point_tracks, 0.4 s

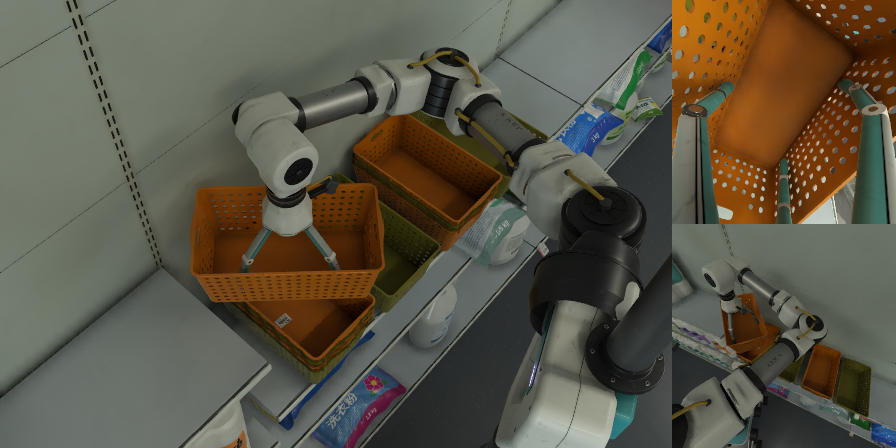R -79 70 1254, -2 57 82, 5 82 -57, 174, tips 0 -90 202, 83 48 200, -83 47 200. Base. Camera 1443, 2 -57 -82
0: (287.1, 224.0, 1.156)
1: (288.5, 217.7, 1.309)
2: (290.1, 313.5, 1.199)
3: (0.000, -0.090, 0.202)
4: (0.083, 0.048, 0.200)
5: (-0.083, 0.047, 0.200)
base: (0.000, 0.000, 0.000)

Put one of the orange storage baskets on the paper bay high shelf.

0: (255.4, 251.1, 1.123)
1: (243.5, 244.3, 1.273)
2: (277.6, 339.3, 1.170)
3: (0.000, -0.117, 0.190)
4: (0.091, 0.066, 0.193)
5: (-0.092, 0.068, 0.192)
